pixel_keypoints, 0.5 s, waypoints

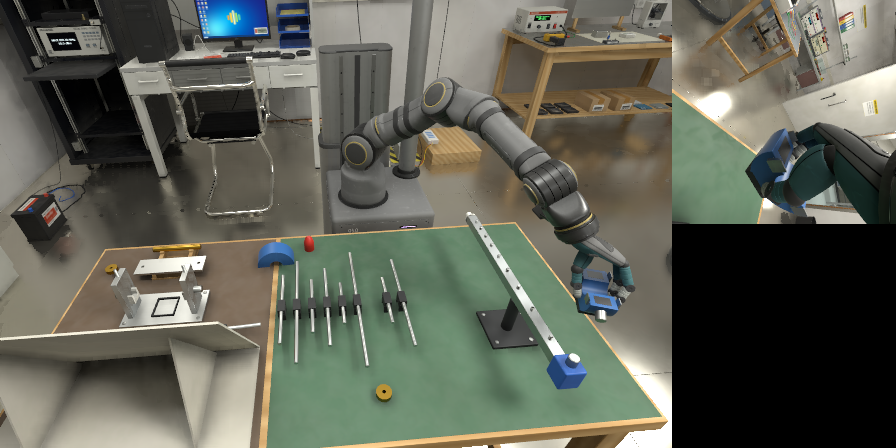R 450 123 657, -4 96 27, 95 12 -28, 34, tips 13 15 105, 18 61 105, 3 62 105. Base. Camera 637, -2 -80 -60

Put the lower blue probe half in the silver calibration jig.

R759427462718524478743537466t502528491i499481495m500489497 B500500500
